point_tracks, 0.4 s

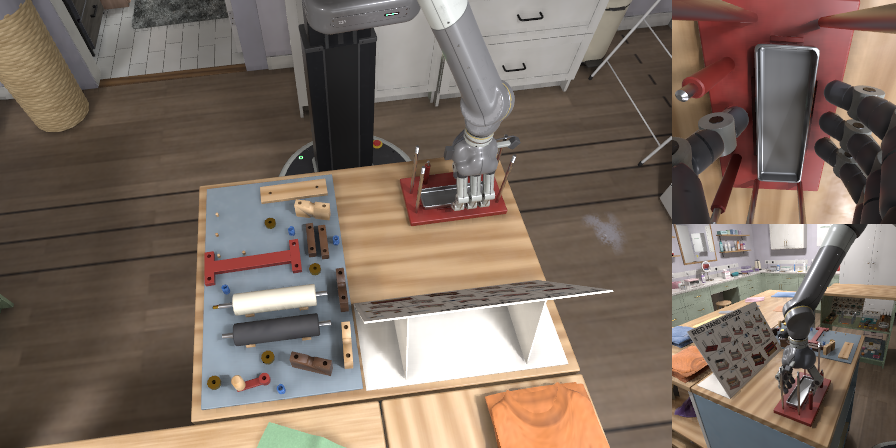R 309 -91 1230, 4 54 84, 13 83 -54, 65, tips 0 -45 176, 30 43 178, 0 43 178, -30 43 178. Base. Camera 1055, -4 -54 -84
0: (471.7, 153.4, 1.129)
1: (458.0, 171.9, 1.253)
2: (467.5, 199.8, 1.207)
3: (0.000, -0.045, 0.176)
4: (0.030, 0.043, 0.178)
5: (0.000, 0.043, 0.178)
6: (-0.030, 0.043, 0.178)
base: (0.000, 0.000, 0.000)

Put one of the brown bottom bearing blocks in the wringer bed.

0: (479.1, 128.2, 1.062)
1: (463.8, 150.3, 1.186)
2: (474.0, 179.1, 1.140)
3: (0.000, -0.046, 0.176)
5: (0.000, 0.044, 0.178)
6: (-0.030, 0.044, 0.178)
